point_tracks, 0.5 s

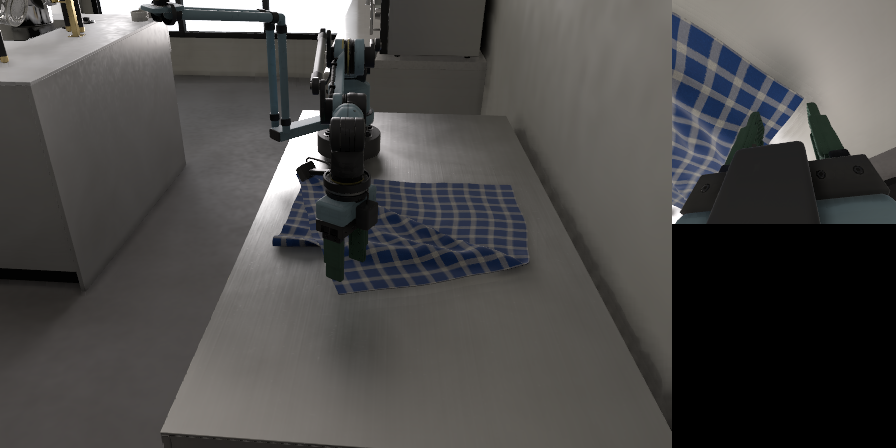R 17 61 903, 0 87 49, -55 41 -72, 55. Camera 540, 0 -87 -49
0: (346.0, 193.5, 0.843)
1: (357.9, 250.5, 0.930)
2: (332.2, 272.5, 0.875)

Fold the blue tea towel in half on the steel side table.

0: (346.1, 199.3, 0.845)
1: (357.4, 255.7, 0.931)
2: (333.0, 278.2, 0.876)
